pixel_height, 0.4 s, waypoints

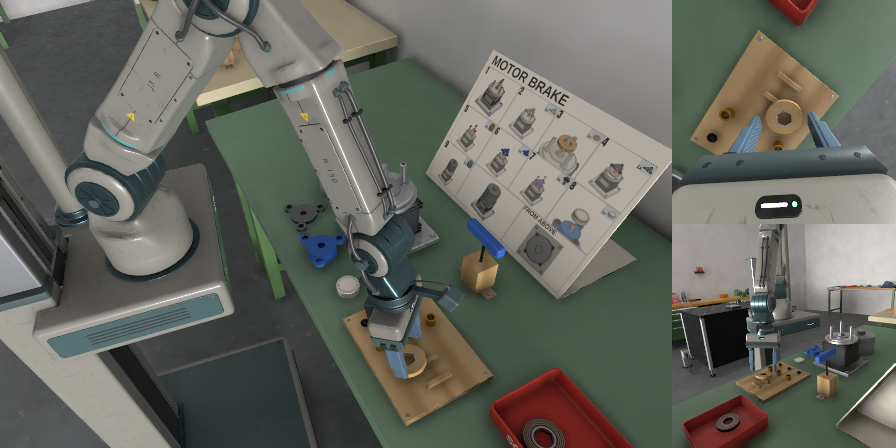R 58 686 411, 17 98 -12, -38 -5 -92, 67. Base. Camera 737, -6 70 72, 100 8 0

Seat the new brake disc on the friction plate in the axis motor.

R408357030500501500500 B500500500
